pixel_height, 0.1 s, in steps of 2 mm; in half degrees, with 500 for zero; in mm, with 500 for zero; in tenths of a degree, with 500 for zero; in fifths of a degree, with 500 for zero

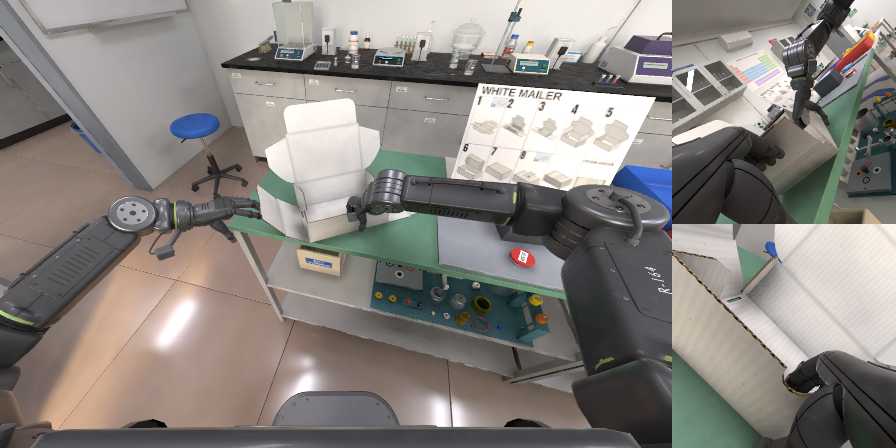R 57 460 419, 1 100 -2, -39 2 92, 41, tips 13 13 104, 17 70 105, 3 63 105, -11 59 102, -23 61 92. L -212 406 354, 46 86 23, -77 51 -38, 81, tips 13 11 103, 18 -88 105, 3 -89 105, -10 -90 102, -24 -88 86. Base. Head 0 48. Camera 1275, 0 74 67, 100 0 0

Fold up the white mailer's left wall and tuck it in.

R356225401496500498497t500501500i500494500m500501500r500501500l500500500 L252217444496505508500t500500501i500498500m500499500r500500500l500500501 B500500500 E499500
